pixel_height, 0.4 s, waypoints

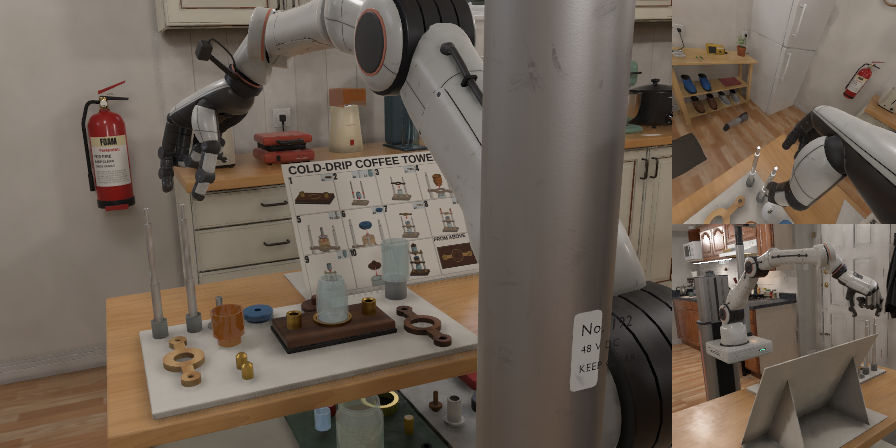R -269 186 1033, -23 95 -20, -74 -4 68, 44, tips 21 21 177, 21 112 179, 9 62 105, -14 57 94, -30 55 85. Camera 466, -1 25 97, 100 4 0

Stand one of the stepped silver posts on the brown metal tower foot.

R183195260500500500489t500508500i500490500m500500500r500500500l501500499
